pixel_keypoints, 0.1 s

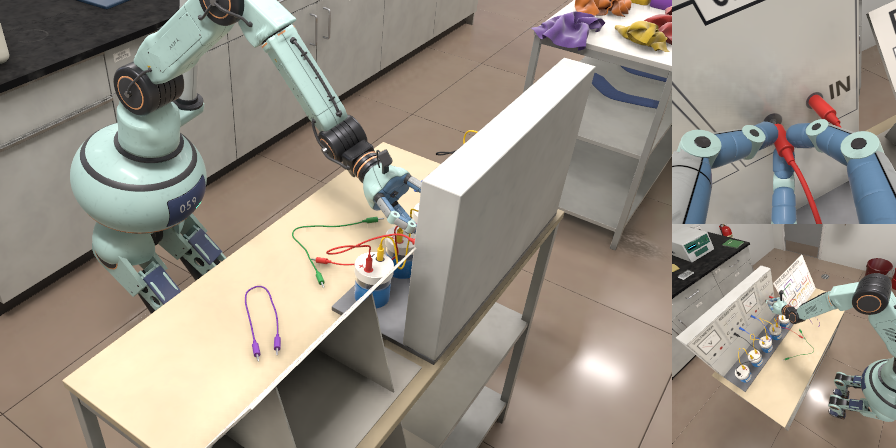R 159 6 1255, 58 69 -44, -67 71 22, 9, tips 0 -14 145, 10 5 143, -10 6 144. Base. Camera 984, 2 -79 -61

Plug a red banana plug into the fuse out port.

R547439499591498500584510498t500511494i487492492m514491491 B500500500
